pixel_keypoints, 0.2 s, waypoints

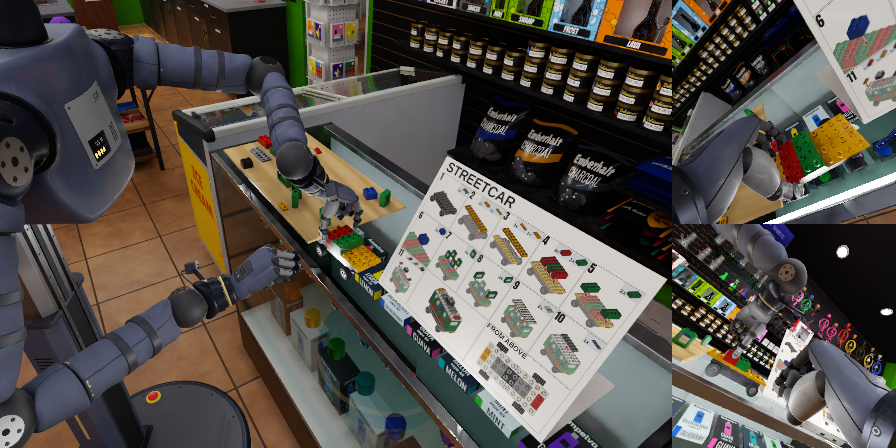R -77 89 915, 77 18 61, 45 -83 -32, 0, tips 21 44 80, 18 47 124, 6 43 74, -10 40 66, -22 39 60. L 11 11 1037, -1 82 57, -82 32 -48, 49, tips 15 -3 124, 15 -90 126, 6 -43 74, -10 -40 64, -21 -39 58. Base. Camera 674, 0 -82 -58

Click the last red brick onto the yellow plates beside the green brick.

R407553500t500501500i499501501m500500500r500500500l500500500 L504422493490499493515486493t500500500i500500500r500500501l500500501 B500500500
